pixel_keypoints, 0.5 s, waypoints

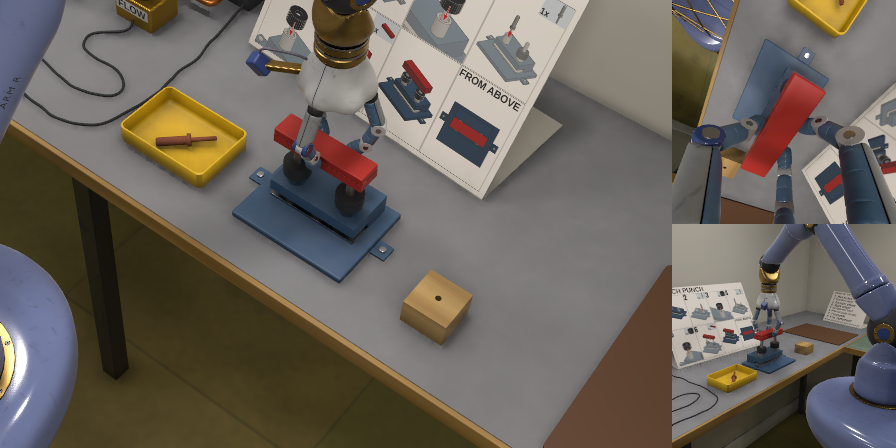R -6 -95 1337, -7 62 78, 60 -60 54, 39, tips 0 -32 147, 22 13 145, -22 13 146. Base. Camera 1104, 8 -62 -78

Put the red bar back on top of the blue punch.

R500283507482406510503375504t500512496i499492498m502492498 B500500500
